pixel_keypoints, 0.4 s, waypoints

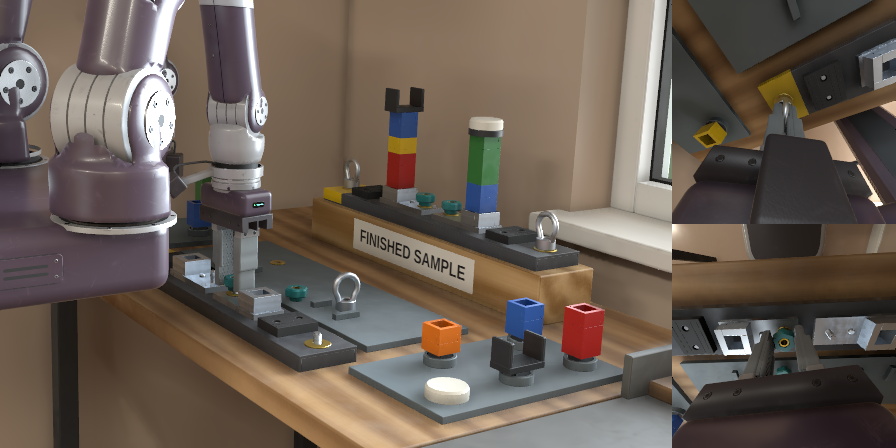R -133 71 1472, -3 97 22, -66 -19 73, 31. L -278 6 1687, -3 98 22, -5 22 -97, 8. Base. Camera 448, 4 -97 -22

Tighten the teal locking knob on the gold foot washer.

R400447501401583507396577494 L316388500310506505322504496 B500500500
